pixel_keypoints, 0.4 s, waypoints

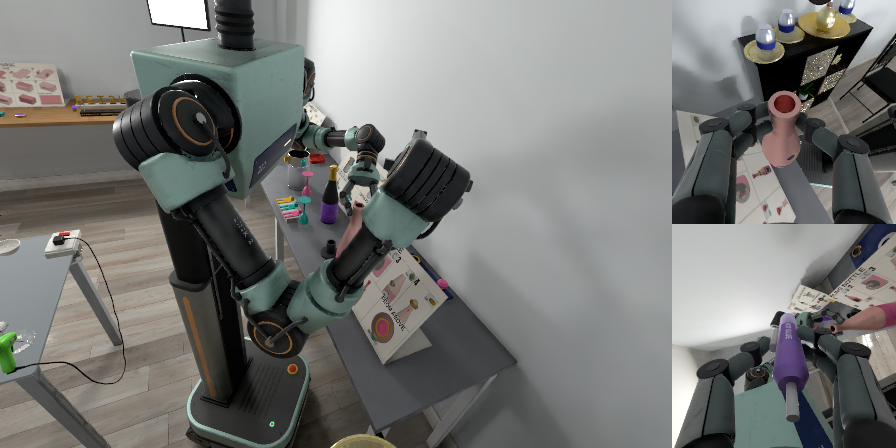R 134 -110 561, 15 -27 95, -21 93 29, 27, tips 0 -23 146, 12 21 147, -12 22 147. L 59 -32 839, -18 93 -31, -98 -17 6, 22, tips 0 20 145, 12 -19 146, -12 -19 146. Base. Camera 899, 10 -79 -60

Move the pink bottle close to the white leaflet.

R576419499573396503568422495t500505498i500497499m500495498 L527423499515479498525482499t500480491i500515494m500516494 B529496365
